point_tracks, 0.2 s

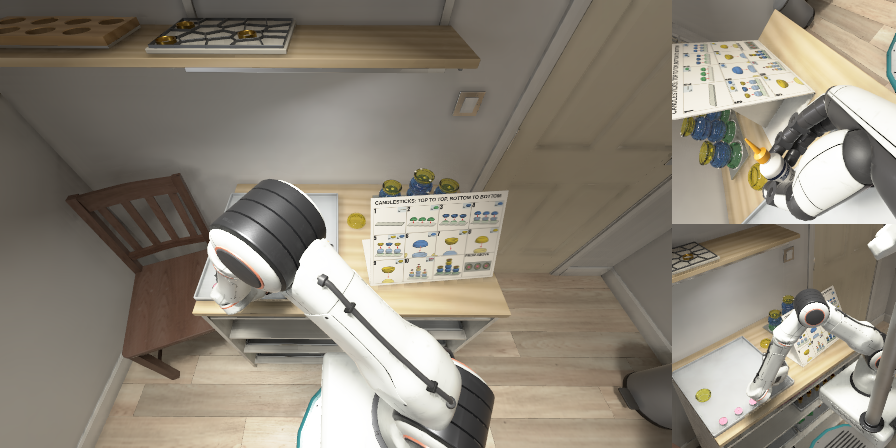R -44 71 834, 33 -63 70, 78 60 17, 28, tips 21 38 177, 34 86 179, 9 89 178, -14 59 84, -31 58 76. Base. Head 0 50. Camera 828, 0 -64 -77
0: (304.9, 275.7, 0.750)
1: (314.7, 241.5, 0.830)
2: (326.9, 250.6, 0.838)
3: (0.021, 0.038, 0.177)
4: (0.034, 0.086, 0.179)
5: (0.009, 0.089, 0.178)
6: (-0.014, 0.059, 0.084)
7: (-0.031, 0.058, 0.076)
base: (0.000, 0.000, 0.000)
head: (-0.001, 0.881)

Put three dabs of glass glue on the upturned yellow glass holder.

0: (304.3, 283.5, 0.738)
1: (314.1, 250.7, 0.826)
2: (323.3, 256.2, 0.829)
3: (0.023, 0.045, 0.176)
4: (0.033, 0.080, 0.176)
5: (0.009, 0.087, 0.178)
7: (-0.030, 0.058, 0.076)
